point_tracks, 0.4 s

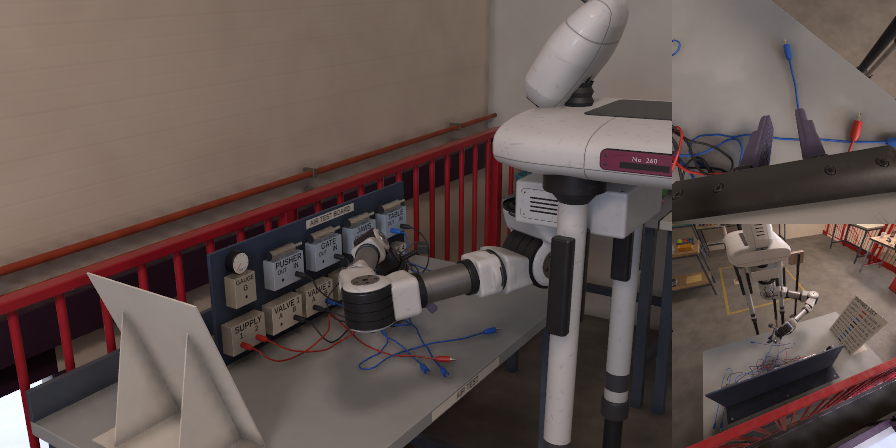R 219 193 1843, 62 64 45, 37 26 -89, 28. Base. Camera 824, -4 -96 -29
0: (397.3, 273.0, 1.790)
1: (422.2, 300.2, 1.865)
2: (431.7, 307.2, 1.822)
base: (0.000, 0.000, 0.000)

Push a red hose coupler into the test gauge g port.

0: (390.4, 288.5, 1.763)
1: (424.6, 321.4, 1.804)
2: (424.8, 330.0, 1.758)
